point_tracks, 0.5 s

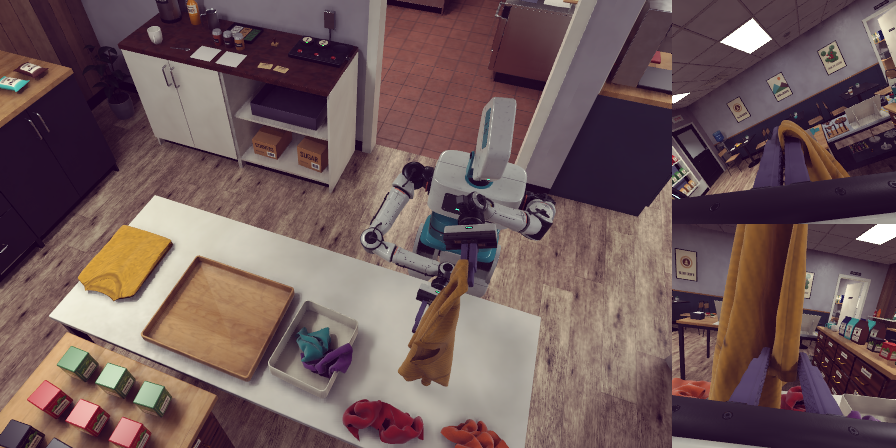R 288 360 1554, -45 71 -54, -89 -34 29, 41. L 317 136 1120, -24 73 -65, -91 6 40, 3. Base. Camera 1721, -1 -64 -77
0: (433.0, 301.9, 1.619)
1: (429.7, 334.5, 1.545)
2: (412.5, 327.1, 1.563)
10: (468.9, 241.9, 1.198)
11: (461.4, 279.5, 1.125)
12: (471.5, 279.4, 1.115)
base: (0.000, 0.000, 0.000)

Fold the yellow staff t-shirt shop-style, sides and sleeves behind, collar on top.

0: (432.9, 301.9, 1.619)
1: (427.7, 333.6, 1.547)
2: (414.5, 327.9, 1.561)
10: (469.0, 241.9, 1.198)
11: (462.3, 279.4, 1.124)
12: (470.8, 279.3, 1.116)
